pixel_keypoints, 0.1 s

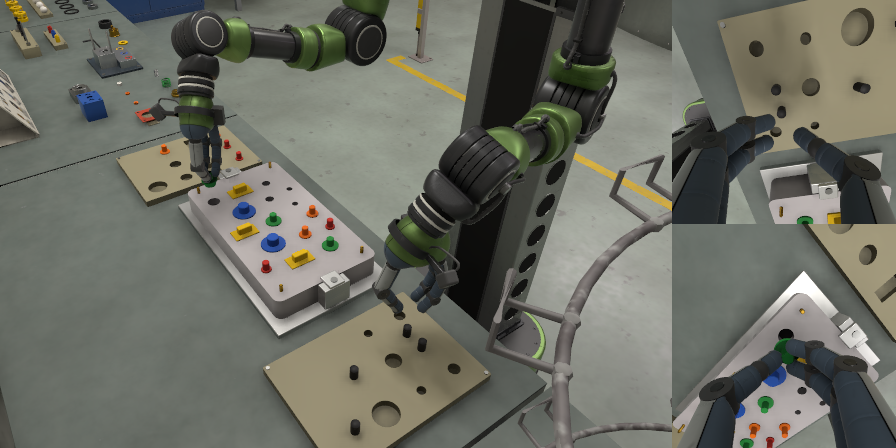R -237 -97 995, -1 77 64, 9 -63 77, 2, tips 0 -10 146, 12 11 147, -12 9 147. L 107 113 793, -1 77 64, -95 20 -26, 18, tips 0 18 145, 12 -17 147, -12 -17 147. Base. Camera 668, 0 -77 -64

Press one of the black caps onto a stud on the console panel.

R362334500371425501373417497t500504499i500496499m500498500 L580523504559620502585610503t500499500i500500500m500500500 B500500500
